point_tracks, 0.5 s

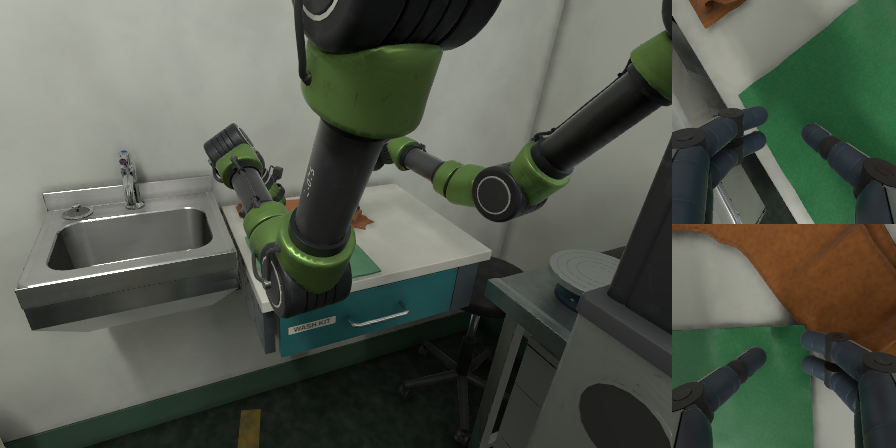R -6 -22 1089, -31 77 56, 88 1 47, 28, tips 0 -23 145, 12 22 147, -12 21 147. L -163 5 955, -13 54 83, 92 38 -11, 27, tips 0 23 145, 12 -21 146, -12 -22 146. Base. Camera 1337, 4 -89 -46
0: (347.3, 177.0, 1.022)
1: (324.6, 214.4, 1.078)
2: (340.5, 214.8, 1.100)
3: (0.000, -0.023, 0.145)
4: (0.012, 0.022, 0.147)
5: (-0.012, 0.021, 0.147)
10: (264.1, 194.5, 0.856)
11: (274.2, 229.2, 0.953)
12: (255.9, 221.5, 0.958)
13: (0.000, 0.023, 0.145)
14: (0.012, -0.021, 0.146)
15: (-0.012, -0.022, 0.146)
base: (0.000, 0.000, 0.000)

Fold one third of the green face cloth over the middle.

0: (358.5, 175.5, 0.946)
1: (334.8, 215.1, 1.009)
2: (353.3, 214.2, 1.032)
3: (0.000, -0.026, 0.145)
4: (0.012, 0.024, 0.147)
5: (-0.012, 0.024, 0.147)
10: (268.3, 191.8, 0.808)
11: (278.0, 229.6, 0.904)
12: (254.7, 224.7, 0.902)
13: (0.000, 0.025, 0.146)
14: (0.012, -0.024, 0.147)
15: (-0.012, -0.024, 0.146)
